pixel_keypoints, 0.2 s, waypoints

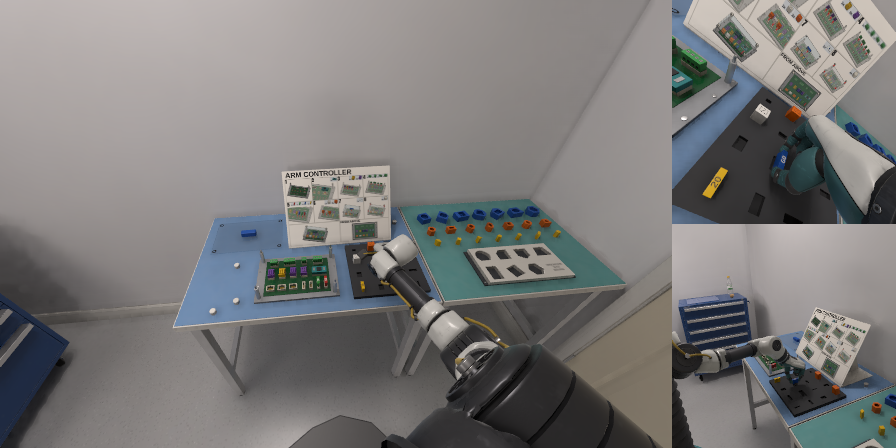R 149 153 921, -2 76 65, -10 -65 75, 12, tips 15 27 124, 15 64 125, 7 45 63, -10 42 57, -22 42 52. Base. Head -36 40. Camera 761, 1 -76 -65

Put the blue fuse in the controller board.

R546523493541563499540556489t502521493i503480493m500500500r500501499l500500500 B500500500
